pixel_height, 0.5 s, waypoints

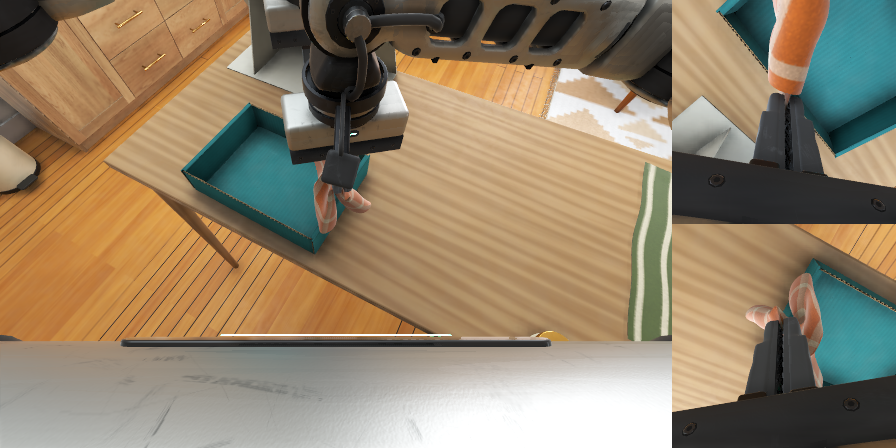R 7 306 216, 0 100 0, -98 0 -18, 2. L -31 307 403, 0 100 0, -98 0 -19, 2. Base. Head 0 63. Camera 521, 0 89 45, 100 0 0

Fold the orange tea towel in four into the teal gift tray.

R341180215500502500502 L315082214500501500498 E501500
